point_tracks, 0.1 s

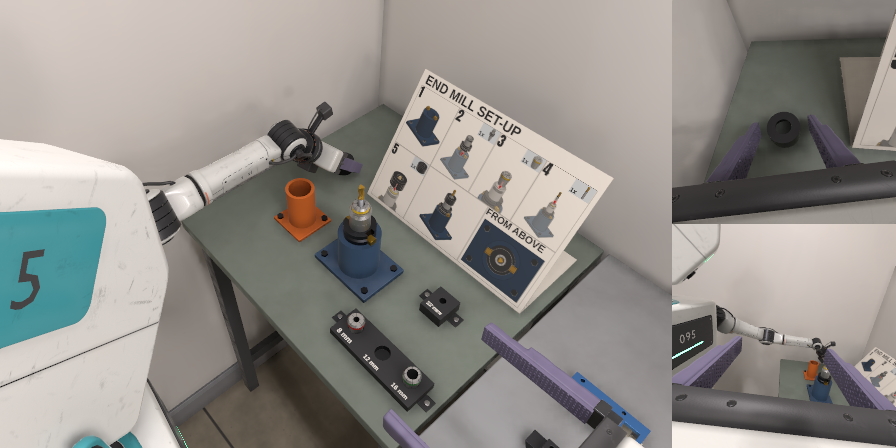R 107 149 529, -65 -53 55, 76 -49 42, 128. L 15 -149 1293, 42 4 91, 80 45 -39, 74. Camera 918, -1 -65 -76
0: (556.2, 477.5, 0.463)
1: (391.6, 429.2, 0.498)
2: (496.9, 334.7, 0.561)
10: (318.2, 150.9, 1.185)
11: (357.8, 167.4, 1.275)
12: (325.4, 151.0, 1.312)

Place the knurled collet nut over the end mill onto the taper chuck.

0: (556.2, 477.6, 0.463)
1: (391.5, 429.3, 0.498)
2: (496.9, 334.7, 0.561)
10: (319.4, 152.8, 1.193)
11: (358.5, 168.8, 1.284)
12: (326.1, 152.6, 1.320)
